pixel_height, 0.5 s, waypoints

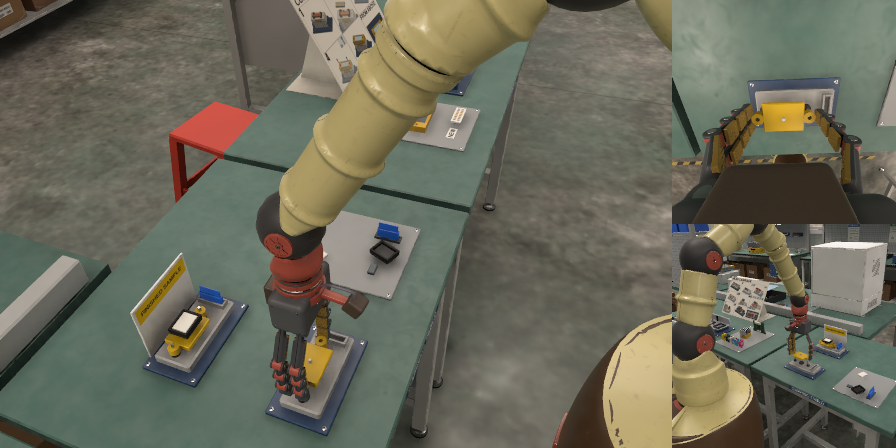R -71 715 488, 0 100 0, 37 0 93, 96. Camera 792, -3 67 74, 100 4 0

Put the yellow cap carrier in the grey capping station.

R309357077500500500490
